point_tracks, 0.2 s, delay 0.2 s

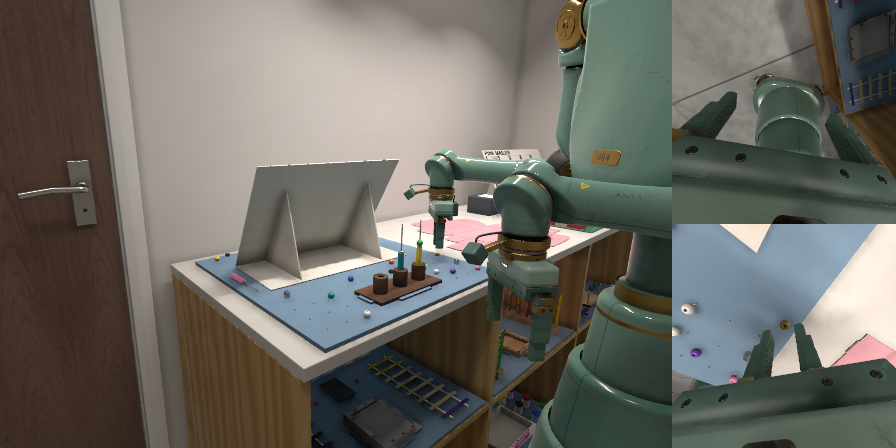R 283 51 1082, 0 98 22, 9 -22 97, 26. L 271 163 599, 0 97 23, -10 -22 97, 110. Base. Camera 1142, 0 -97 -23
0: (439.8, 198.4, 1.056)
1: (438.8, 243.6, 1.060)
2: (436.0, 239.1, 1.105)
10: (520.5, 254.9, 0.571)
11: (491.5, 310.9, 0.662)
12: (537.4, 353.0, 0.535)
base: (0.000, 0.000, 0.000)

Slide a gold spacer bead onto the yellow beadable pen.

0: (439.5, 204.3, 1.061)
1: (438.4, 249.1, 1.066)
2: (435.6, 244.4, 1.111)
10: (520.5, 255.1, 0.571)
11: (491.4, 311.1, 0.661)
12: (537.3, 353.2, 0.535)
